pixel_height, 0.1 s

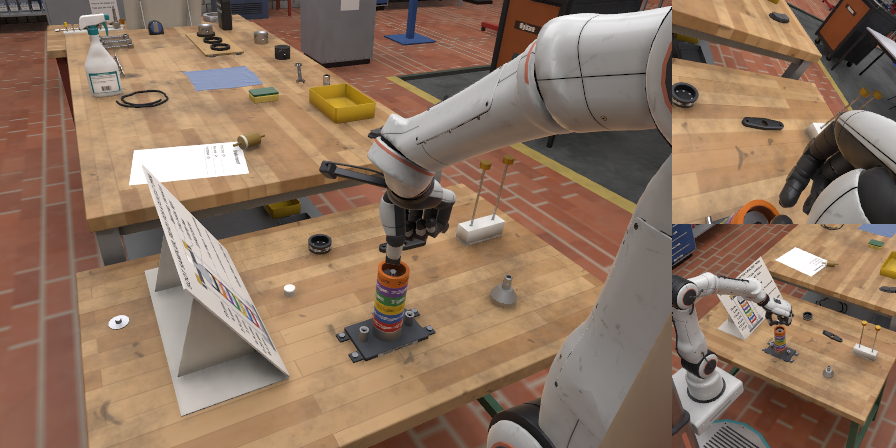R 125 522 708, 0 100 0, 34 0 94, 0, tips 24 51 155, 26 83 157, 9 61 105, -14 57 93, -30 55 85. Base. Camera 725, 2 55 84, 100 -3 0

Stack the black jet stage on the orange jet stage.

R397252204500500500511t500489511i496515514m500500500r500500499l500500500
